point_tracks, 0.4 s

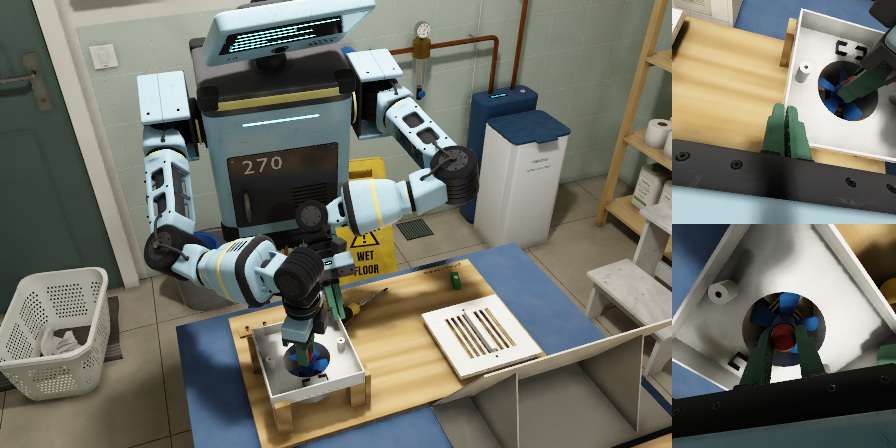R -59 253 1166, 3 81 59, 26 -58 77, 26. L 4 187 1231, 24 96 -13, -95 21 -23, 2. Base. Camera 988, -3 -81 -59
0: (301.3, 308.1, 1.095)
1: (301.6, 361.0, 1.148)
2: (308.6, 343.6, 1.184)
10: (323.1, 257.3, 1.247)
11: (331.9, 314.7, 1.229)
12: (342.2, 312.0, 1.234)
base: (0.000, 0.000, 0.000)

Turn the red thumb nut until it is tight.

0: (301.0, 309.4, 1.095)
1: (299.9, 364.9, 1.143)
2: (309.3, 341.7, 1.190)
10: (322.8, 257.3, 1.247)
11: (332.5, 314.5, 1.229)
12: (341.7, 312.1, 1.234)
